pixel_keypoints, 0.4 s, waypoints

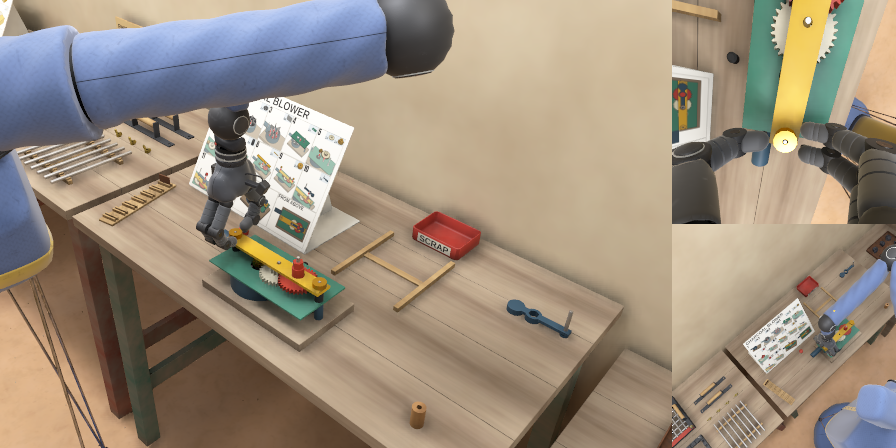R -207 25 1364, -4 83 56, -56 45 -70, 35, tips 0 -29 159, 15 28 160, -15 28 160. Base. Camera 889, 4 -83 -56

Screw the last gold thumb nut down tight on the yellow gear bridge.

R397441500398503504401528496t500500500i500500500m500500500 B500500500
